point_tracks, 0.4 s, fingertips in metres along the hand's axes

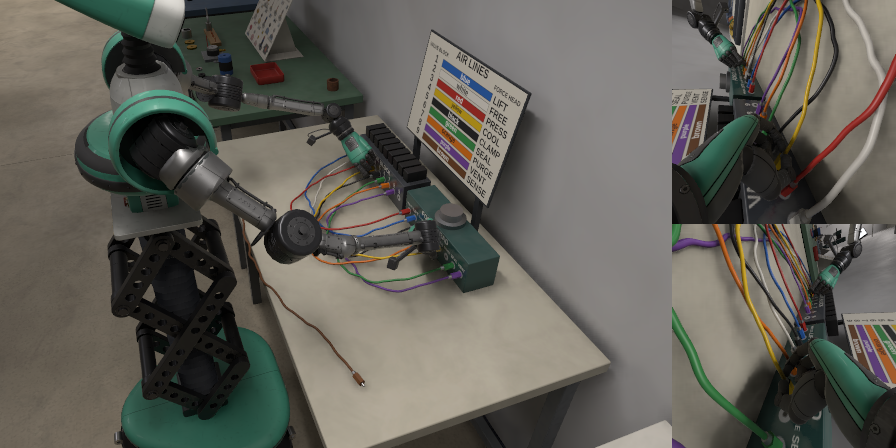R 249 74 1449, 49 51 71, -39 -60 70, 0, tips 17 36 107, 18 56 109, 7 45 63, -10 43 56, -22 42 51. L 102 -169 1771, 50 53 68, -30 -63 72, 0, tips 20 -36 106, 20 -55 108, 6 -45 63, -10 -43 56, -22 -42 51. Base. Camera 982, 0 -79 -61
0: (411.2, 228.2, 1.364)
1: (430.8, 253.4, 1.442)
2: (427.0, 248.6, 1.456)
3 thumb: (0.017, 0.036, 0.107)
4 index: (0.018, 0.056, 0.109)
5 middle: (0.007, 0.045, 0.063)
6 ring: (-0.010, 0.043, 0.056)
7 little: (-0.022, 0.042, 0.051)
10: (348.5, 147.7, 1.690)
11: (365.5, 169.1, 1.778)
12: (367.6, 172.6, 1.764)
13 thumb: (0.020, -0.036, 0.106)
14 index: (0.020, -0.055, 0.108)
15 middle: (0.006, -0.045, 0.063)
16 ring: (-0.010, -0.043, 0.056)
17 little: (-0.022, -0.042, 0.051)
base: (0.000, 0.000, 0.000)

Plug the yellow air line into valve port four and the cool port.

0: (411.6, 228.4, 1.365)
1: (431.1, 253.6, 1.443)
2: (427.3, 248.8, 1.457)
3 thumb: (0.019, 0.046, 0.102)
4 index: (0.020, 0.047, 0.104)
5 middle: (0.006, 0.045, 0.063)
6 ring: (-0.011, 0.043, 0.057)
7 little: (-0.021, 0.042, 0.051)
10: (351.0, 146.1, 1.693)
11: (368.4, 167.1, 1.781)
12: (370.6, 170.5, 1.767)
13 thumb: (0.019, -0.045, 0.102)
14 index: (0.021, -0.047, 0.104)
